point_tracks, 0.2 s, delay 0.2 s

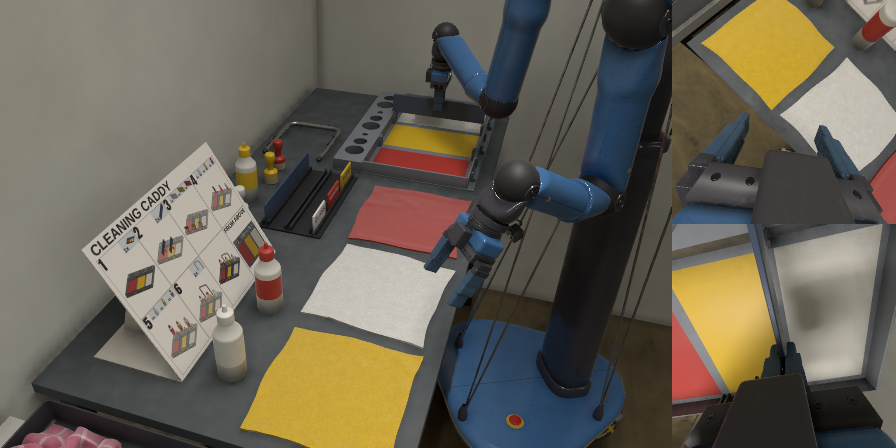R 322 -371 1991, 0 83 56, 32 -53 78, 10. L 197 105 1148, -48 80 37, -28 -54 80, 94. Base. Camera 1708, 0 -83 -56
0: (441.3, 68.1, 1.924)
1: (436.7, 106.8, 1.980)
2: (438.5, 103.2, 2.003)
10: (481.2, 228.7, 1.104)
11: (430.9, 262.8, 1.193)
12: (457.2, 301.2, 1.103)
base: (0.000, 0.000, 0.000)

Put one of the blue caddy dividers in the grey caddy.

0: (441.7, 70.7, 1.927)
1: (437.4, 108.8, 1.986)
2: (438.6, 106.3, 2.002)
10: (481.2, 228.9, 1.104)
11: (430.9, 262.9, 1.193)
12: (457.2, 301.4, 1.103)
